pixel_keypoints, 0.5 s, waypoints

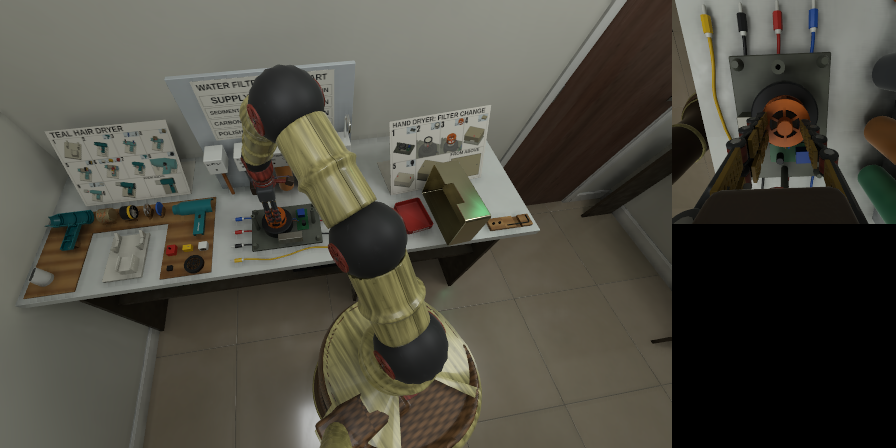R -225 -45 1047, -1 51 86, -16 -85 51, 44. Head -32 59. Camera 990, 0 -51 -86

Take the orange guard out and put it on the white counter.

R431450500438484510437476490
